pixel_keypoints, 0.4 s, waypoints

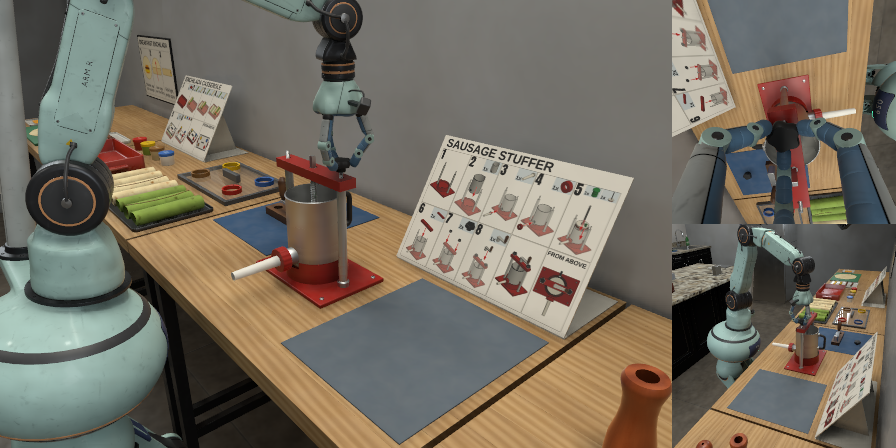R 9 -120 1006, 3 92 39, -100 1 5, 32, tips 0 -24 146, 21 12 146, -21 12 146. Base. Camera 566, -3 -92 -40

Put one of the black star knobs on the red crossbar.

R502311502512408495495405508t499513495i480491490m519492491 B500500500
